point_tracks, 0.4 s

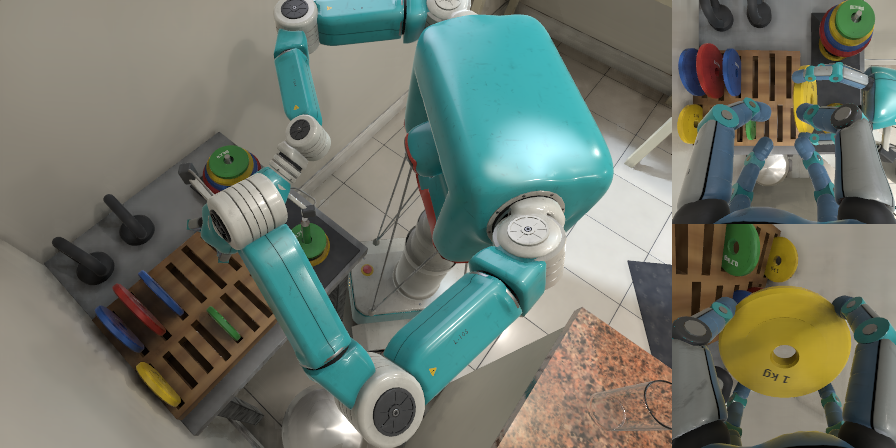R -185 6 781, -62 78 3, -54 -40 -74, 104, tips 0 -59 124, 60 0 124, 0 58 124, -57 0 124. L -183 8 660, -39 11 91, 2 -99 12, 35, tips 0 24 123, 24 0 123, 0 -24 123, -24 0 123. Base. Camera 1670, 2 -47 -88
0: (276.9, 176.4, 0.777)
1: (259.8, 238.2, 0.826)
2: (213.3, 212.3, 0.735)
3: (0.000, -0.059, 0.124)
4: (0.060, 0.000, 0.124)
5: (0.000, 0.058, 0.124)
6: (-0.057, 0.000, 0.124)
10: (233.3, 219.6, 0.550)
11: (221.9, 211.2, 0.663)
12: (220.2, 244.9, 0.657)
13: (0.000, 0.024, 0.123)
14: (0.024, 0.000, 0.123)
15: (0.000, -0.024, 0.123)
16: (-0.024, 0.000, 0.123)
base: (0.000, 0.000, 0.000)

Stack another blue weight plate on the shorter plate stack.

0: (282.1, 167.7, 0.759)
1: (272.5, 225.9, 0.829)
2: (226.2, 212.9, 0.752)
3: (0.000, -0.030, 0.122)
4: (0.016, -0.003, 0.118)
5: (-0.002, 0.016, 0.118)
6: (-0.014, -0.003, 0.116)
10: (232.0, 221.0, 0.552)
11: (220.7, 212.3, 0.665)
12: (219.0, 246.1, 0.658)
14: (0.025, 0.000, 0.123)
